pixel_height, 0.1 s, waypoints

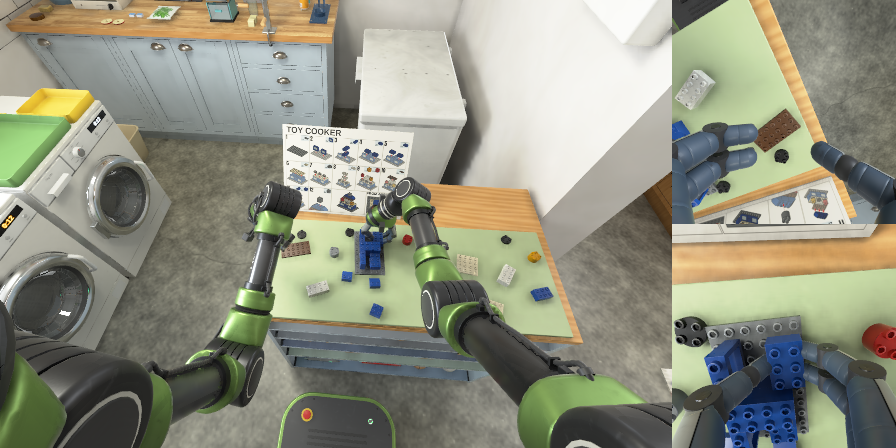R 136 853 527, 2 100 1, 100 -2 -4, 21, tips 0 -17 146, 12 20 147, -12 21 147. L -179 747 455, 0 100 0, -82 0 57, 44, tips 0 31 129, 12 -30 130, -12 -30 131. Base. Camera 898, 0 83 56, 100 0 0

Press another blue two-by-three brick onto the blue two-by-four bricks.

R377236045499501500485t500506498i500494498m500493498 L273238150500501500501t500499500i500500500m500500500 B500500500
